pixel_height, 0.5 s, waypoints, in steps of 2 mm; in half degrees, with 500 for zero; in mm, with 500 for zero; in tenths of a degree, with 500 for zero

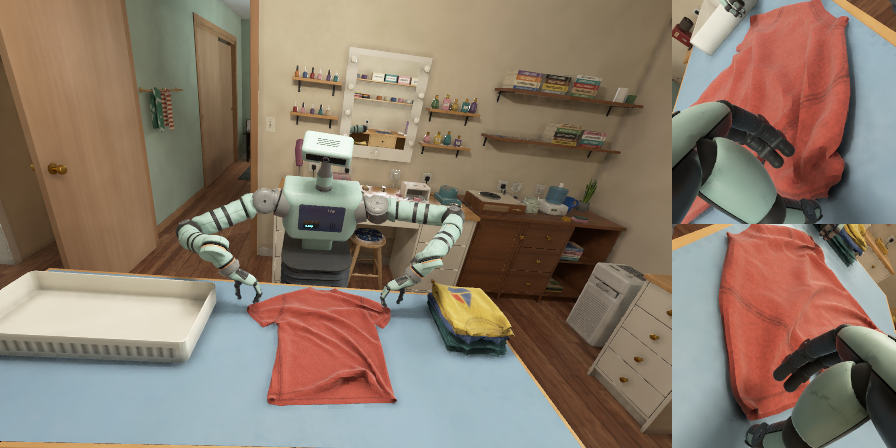R -220 661 814, 0 100 0, 100 0 -8, 40, tips 12 13 105, 18 66 105, 4 65 105. L 274 662 863, 0 100 0, 97 0 26, 40, tips 13 -13 104, 18 -66 105, 3 -66 105. Base. Camera 1514, 5 41 91, 99 -11 0

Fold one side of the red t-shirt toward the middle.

R261252507506565514501t500500500i500500500m500500500 L390259507509436487501t500500500i500500500m500500500 B500500500
